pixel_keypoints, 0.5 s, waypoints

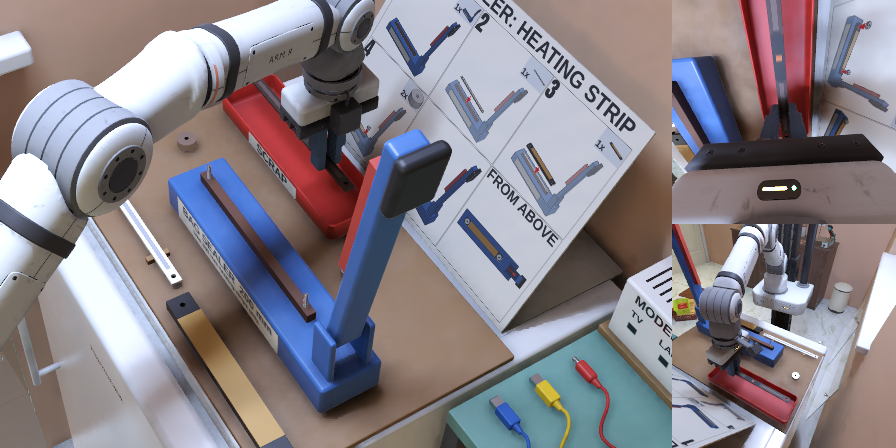R -12 -85 1396, -5 65 76, 84 -38 39, 13. Base. Camera 1077, 6 -65 -76

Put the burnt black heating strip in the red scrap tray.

R493329523482436524495427520 B500500500
